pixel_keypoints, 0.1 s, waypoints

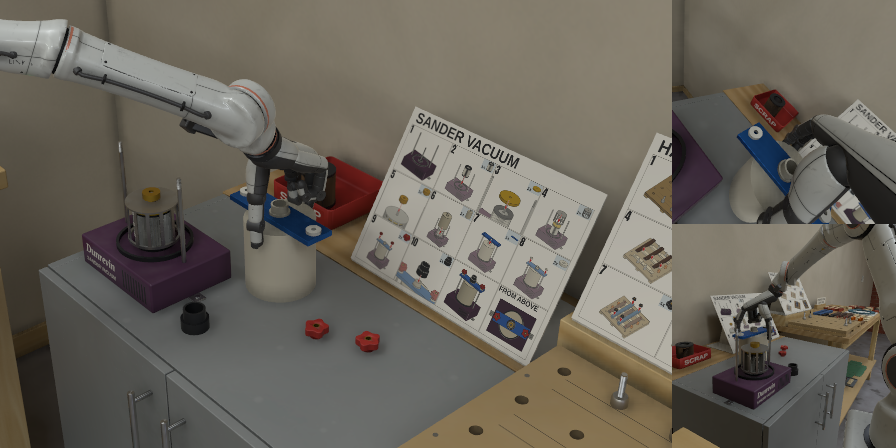R -97 -8 1921, -2 86 51, 51 -43 74, 116, tips 21 -1 177, 34 137 178, 9 137 178, -14 57 90, -30 56 81. Base. Camera 1114, 1 -86 -51

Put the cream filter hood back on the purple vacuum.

R442387496423503499462458493t501536500i499483502m500482499r499501494l501502495 B499500499
